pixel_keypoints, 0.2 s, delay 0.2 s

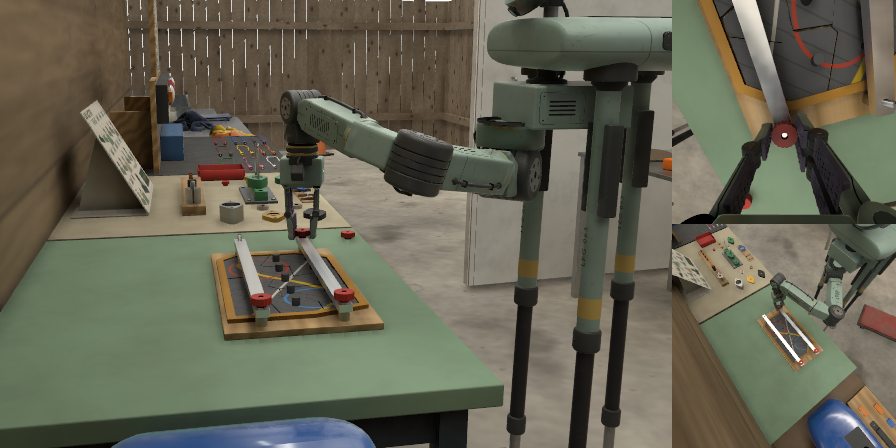R -68 10 1590, 0 98 22, -100 -2 9, 29. Base. Camera 428, 0 -97 -22

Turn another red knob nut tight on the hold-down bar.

R466420500471509493460504510 B500500500
